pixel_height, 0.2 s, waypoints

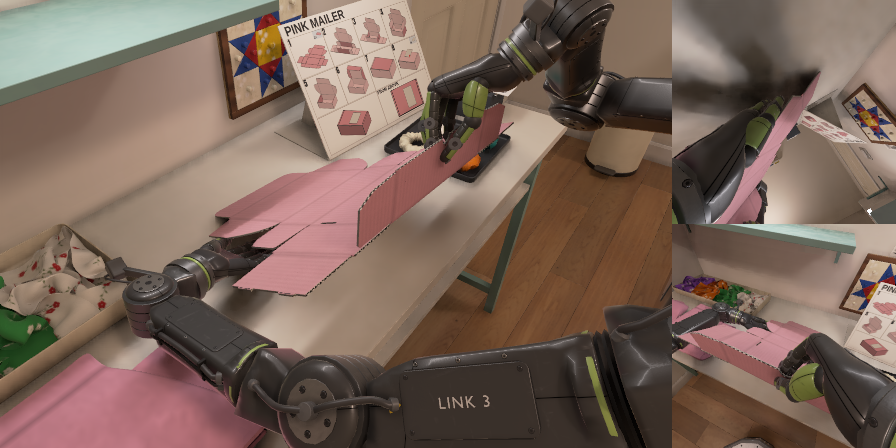R 140 340 561, -24 86 -44, -83 5 55, 0, tips 15 38 124, 20 51 125, 4 51 125, -13 50 121, -26 48 108. L -144 479 613, 38 -46 80, -24 -89 -40, 29, tips 55 -104 74, 27 -143 97, 4 -153 102, -17 -145 97, -39 -121 88. Base. Camera 596, 0 64 77, 100 0 0

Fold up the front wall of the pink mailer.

R444174223499500498500t500517493i499487494m500497499r501499499l499501500 L244207117501500502501t501501501i500500500m500500500r500500500l500498497 B500500500
